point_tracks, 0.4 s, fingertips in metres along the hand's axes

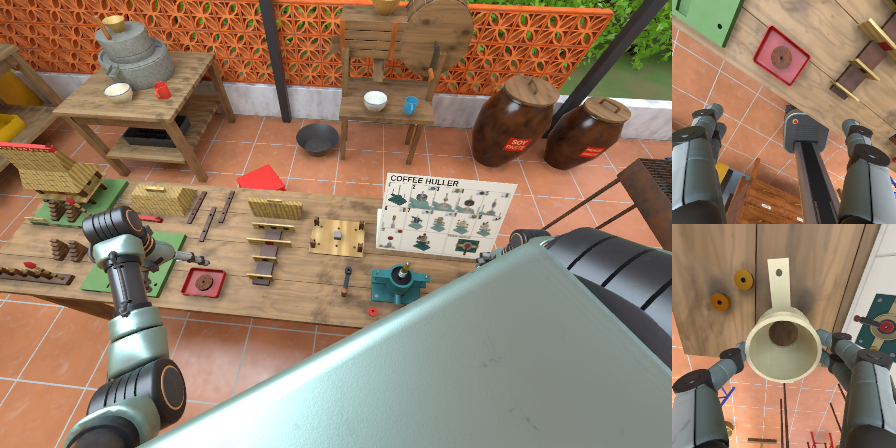R 503 173 881, 0 54 84, -7 -84 53, 69, tips 0 -45 145, 12 40 147, -12 41 147. L -429 132 709, 0 54 84, 90 -37 24, 126, tips 0 75 145, 12 -74 147, -12 -74 147. Base. Head -26 57. Camera 1680, 0 -54 -84
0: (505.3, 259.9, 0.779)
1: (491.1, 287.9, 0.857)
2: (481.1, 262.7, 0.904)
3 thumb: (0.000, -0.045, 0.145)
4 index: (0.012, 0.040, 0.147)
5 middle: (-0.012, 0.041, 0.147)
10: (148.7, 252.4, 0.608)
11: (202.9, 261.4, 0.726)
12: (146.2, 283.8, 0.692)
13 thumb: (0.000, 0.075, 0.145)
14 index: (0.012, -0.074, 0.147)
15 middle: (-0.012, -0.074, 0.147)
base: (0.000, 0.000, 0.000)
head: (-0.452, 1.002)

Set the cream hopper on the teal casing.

0: (487.1, 240.5, 0.743)
1: (472.4, 269.4, 0.825)
2: (465.4, 248.2, 0.864)
3 thumb: (0.000, -0.017, 0.140)
4 index: (0.012, 0.017, 0.143)
5 middle: (-0.012, 0.017, 0.143)
10: (148.6, 252.4, 0.608)
11: (202.9, 261.4, 0.726)
12: (146.1, 283.8, 0.692)
